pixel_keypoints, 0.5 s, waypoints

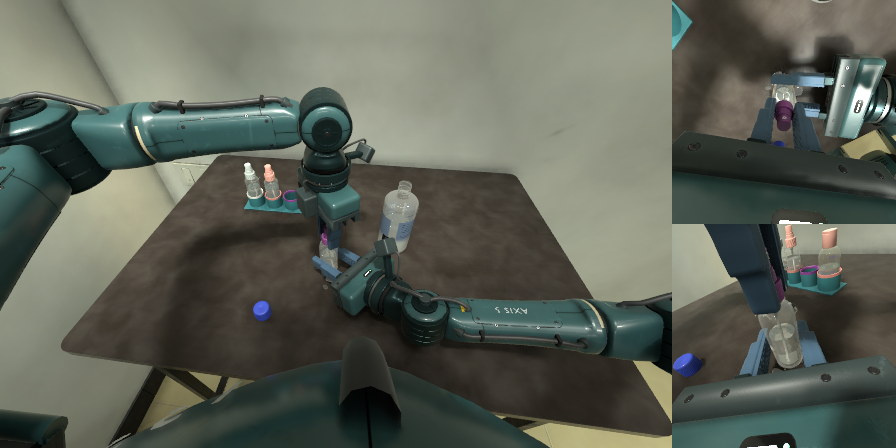R -18 63 511, -69 -34 64, 71 -50 50, 33. L -13 22 466, 1 71 70, 52 60 -61, 22. Base. Head 5 45. Camera 440, 0 -71 -71

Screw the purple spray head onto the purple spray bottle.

R538592500487552517494543484 L491435506490523520494511493
